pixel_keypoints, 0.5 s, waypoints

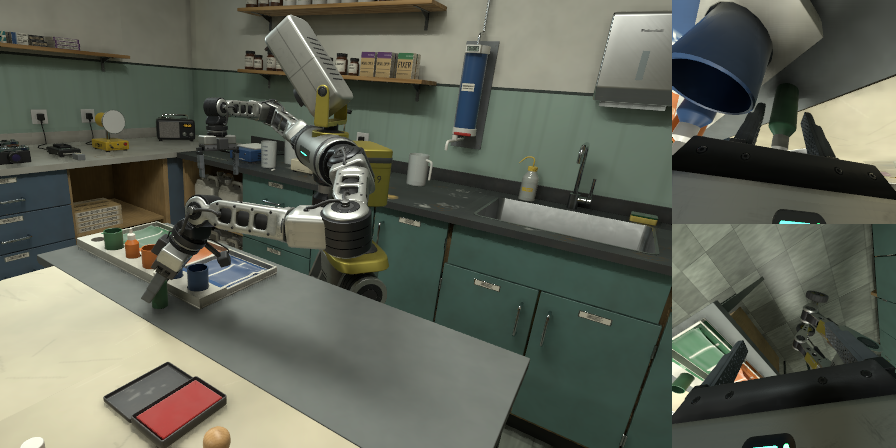R -388 -172 1405, -1 97 25, 75 -15 64, 109. L -374 134 874, -59 77 26, -2 31 -95, 51. Base. Camera 466, 7 -95 -31

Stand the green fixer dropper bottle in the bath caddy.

R381367500 L348530500313605506326585495 B500500500
